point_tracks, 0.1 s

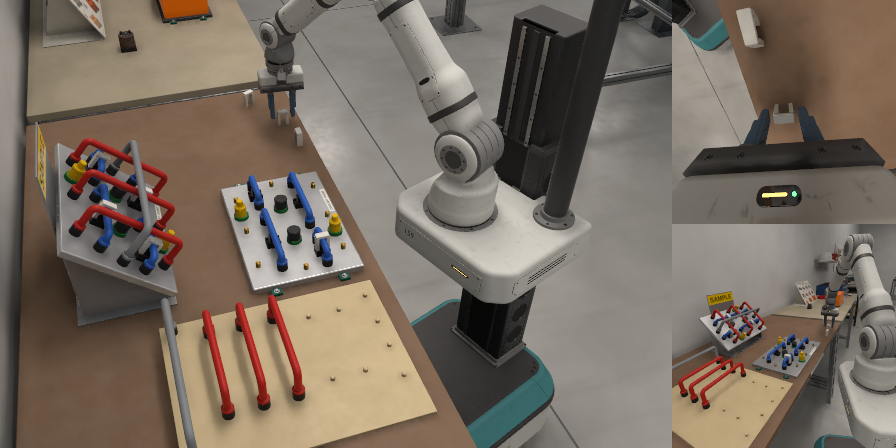R -140 -293 1824, 0 76 64, -98 14 -16, 41. Base. Camera 978, 0 -77 -64
0: (279.0, 69.7, 1.746)
1: (293.1, 109.9, 1.828)
2: (270.0, 112.5, 1.819)
base: (0.000, 0.000, 0.000)

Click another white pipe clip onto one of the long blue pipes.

0: (279.0, 69.7, 1.746)
1: (285.5, 110.8, 1.825)
2: (277.6, 111.7, 1.822)
